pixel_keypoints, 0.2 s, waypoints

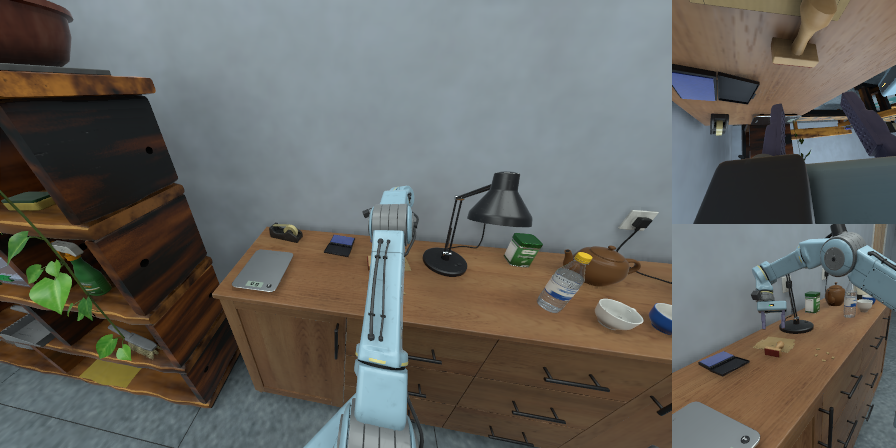R 151 65 883, -47 84 27, 39 47 -79, 57. Base. Camera 1443, 0 -85 -52

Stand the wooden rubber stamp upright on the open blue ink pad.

R566494496540517508547536492 B500500500
